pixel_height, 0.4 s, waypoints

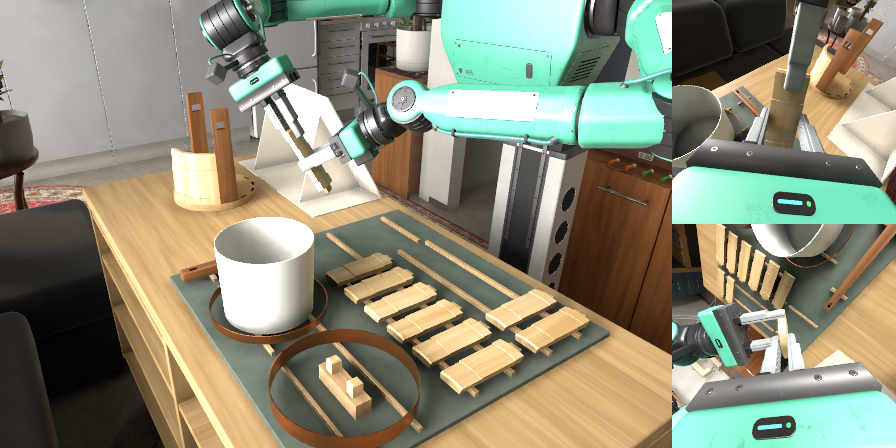R -76 288 916, 50 85 -17, -80 53 28, 10. L -43 332 903, -81 52 28, 32 0 95, 41. Base. Camera 541, 0 45 89, 100 0 0

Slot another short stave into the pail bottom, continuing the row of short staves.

R292132253500500500490 L311158209500500500515 B500500500
